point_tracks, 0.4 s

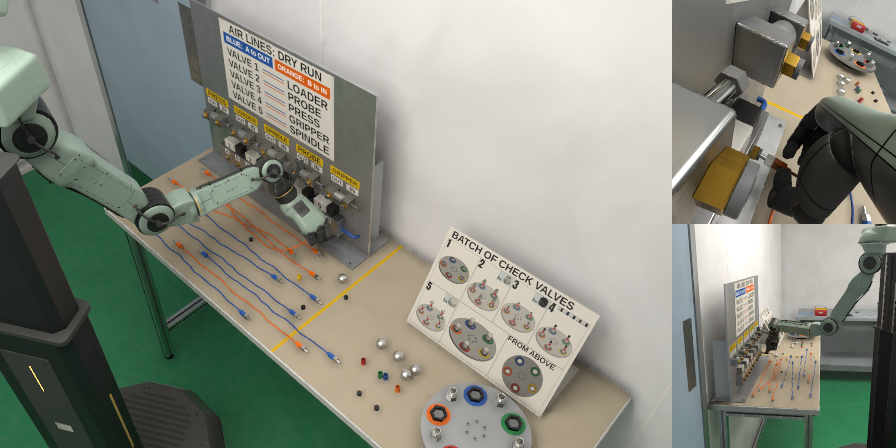R -55 33 1968, 14 56 82, 69 54 -49, 6, tips 22 38 128, 24 75 131, 8 52 88, -13 49 79. Base. Camera 1464, 0 -71 -70
0: (309.6, 211.0, 1.870)
1: (313.7, 231.5, 1.974)
2: (319.6, 236.3, 1.962)
3: (0.022, 0.038, 0.128)
4: (0.024, 0.075, 0.131)
5: (0.008, 0.052, 0.088)
6: (-0.013, 0.049, 0.079)
base: (0.000, 0.000, 0.000)

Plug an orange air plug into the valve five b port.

0: (308.3, 213.0, 1.865)
1: (311.0, 234.1, 1.968)
2: (317.1, 238.7, 1.957)
3: (0.022, 0.039, 0.128)
4: (0.024, 0.074, 0.131)
5: (0.007, 0.052, 0.090)
6: (-0.013, 0.049, 0.080)
base: (0.000, 0.000, 0.001)
